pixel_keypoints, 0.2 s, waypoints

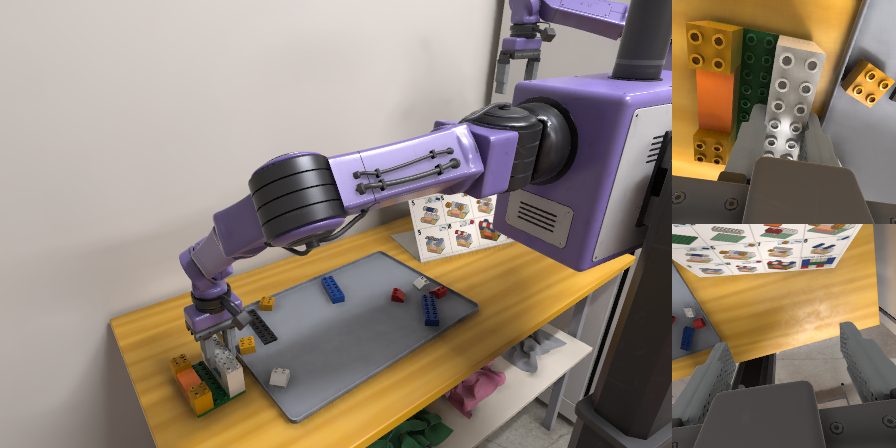R 478 -365 1142, 1 90 43, 88 -21 42, 94. L -225 254 830, -1 90 44, 78 -27 56, 31. Base. Camera 640, -2 -90 -43

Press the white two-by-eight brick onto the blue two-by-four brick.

R684223500 L376626513389698497380706518
